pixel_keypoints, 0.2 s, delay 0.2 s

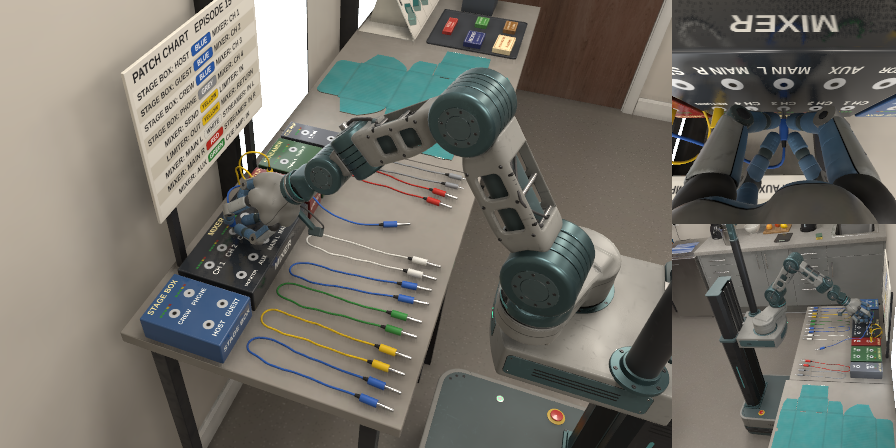R -190 -10 1193, -70 32 64, -69 -5 -72, 21, tips 0 -20 156, 18 0 156, 0 20 157, -20 0 157. Base. Camera 1758, 2 -73 -68

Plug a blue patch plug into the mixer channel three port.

R439451494409485496391482492t500498501i504500501m500502501r498500501 B500500500
